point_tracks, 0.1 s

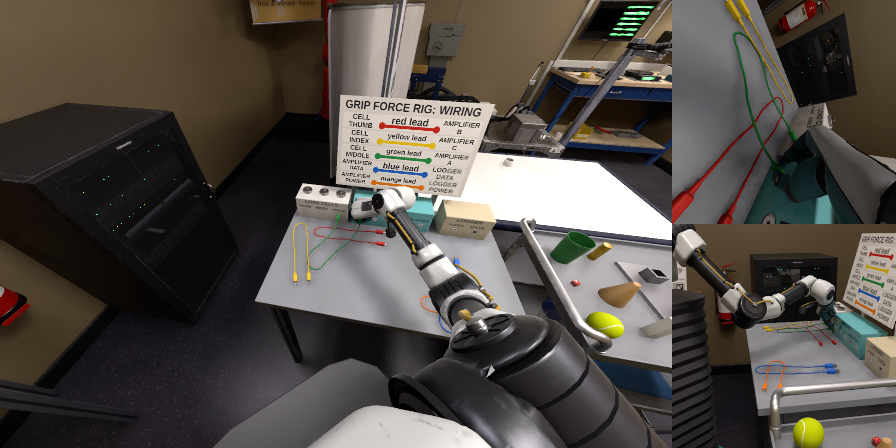R 93 -16 860, 4 27 96, -99 -8 6, 0, tips 17 38 124, 16 58 125, 7 45 63, -10 43 56, -22 42 51. Base. Camera 650, 0 -70 -71
0: (361.6, 208.4, 0.744)
1: (361.9, 219.1, 0.859)
2: (356.7, 218.7, 0.860)
3: (0.017, 0.038, 0.124)
4: (0.016, 0.058, 0.125)
5: (0.007, 0.045, 0.063)
6: (-0.010, 0.043, 0.056)
7: (-0.022, 0.042, 0.051)
base: (0.000, 0.000, 0.000)

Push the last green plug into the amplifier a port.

0: (362.7, 206.4, 0.750)
1: (363.0, 217.1, 0.865)
2: (357.9, 216.7, 0.866)
3: (0.019, 0.069, 0.108)
4: (0.023, 0.025, 0.107)
6: (-0.011, 0.043, 0.056)
base: (0.000, 0.000, -0.001)
